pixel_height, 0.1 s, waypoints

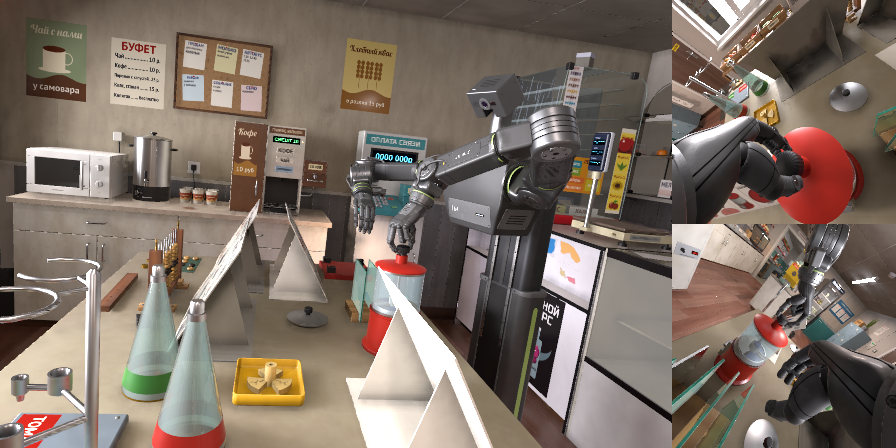R 117 235 1332, 0 98 -22, 14 -21 -97, 30, tips 13 18 104, 18 61 106, 4 60 105, -10 61 102, -23 62 92. L 198 235 1125, 19 98 9, 88 -21 43, 27, tips 14 -18 104, 20 -58 105, 5 -57 104, -8 -34 49, -18 -33 44. Base. Camera 508, 2 17 99, 99 -11 0

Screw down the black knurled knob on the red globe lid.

R365229273499500501501t500500501i500500500m500500500r500500500l500500500 L402247273500589501486t500482496i499507498m500506498r500499498l500500500 B500500500
